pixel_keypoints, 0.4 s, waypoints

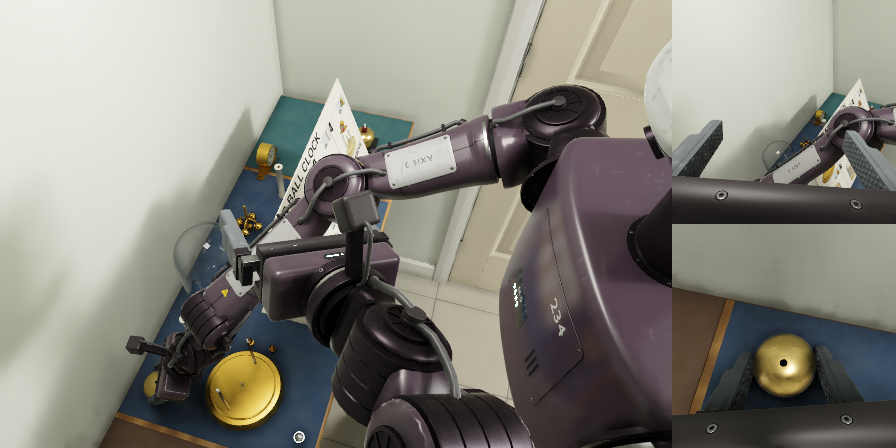R -337 301 1009, -55 48 68, -2 -82 57, 56. L -46 -6 520, -40 -49 78, 91 -11 40, 110. Base. Camera 1017, 0 -57 -82

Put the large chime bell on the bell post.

R343632381312700390320643390 L501597500 B500500500
